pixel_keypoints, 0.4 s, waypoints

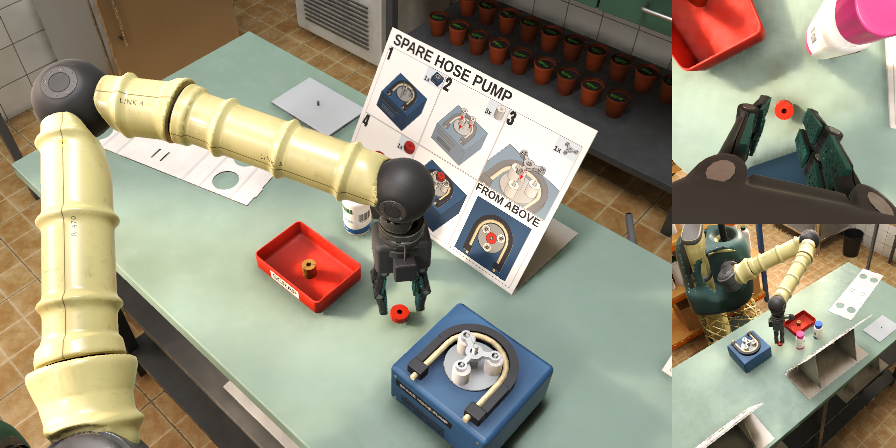R 101 110 1098, 6 67 74, 99 -10 2, 45. Camera 956, -5 -67 -74

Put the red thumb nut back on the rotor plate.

R562540513542615512582608512
